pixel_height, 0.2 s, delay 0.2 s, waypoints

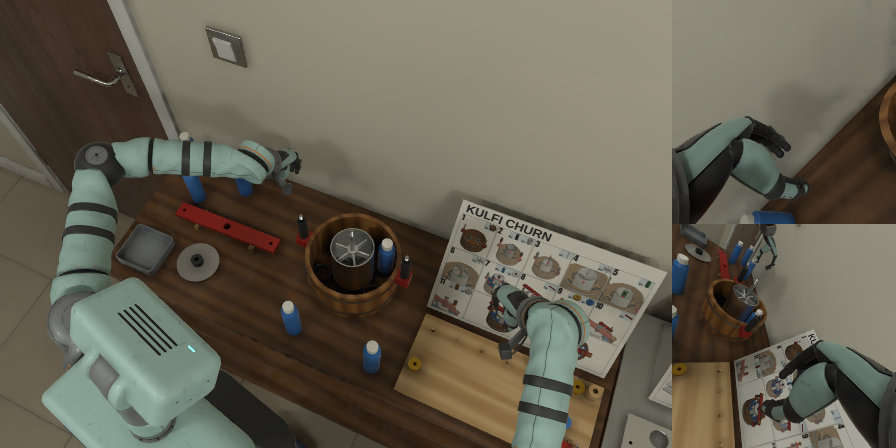R 271 1062 416, 0 100 0, -27 0 96, 20, tips 13 16 105, 13 62 105, 6 37 62. L -149 1146 795, 1 100 0, -43 0 -90, 40, tips 13 -13 105, 18 -65 106, 4 -66 106. Base. Camera 1352, -3 86 50, 100 4 0

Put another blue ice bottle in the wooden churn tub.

R500314290500500500501t500500500i500500500m499500500 L258163188500504501501t500500500i501499500m499500500 B500500499
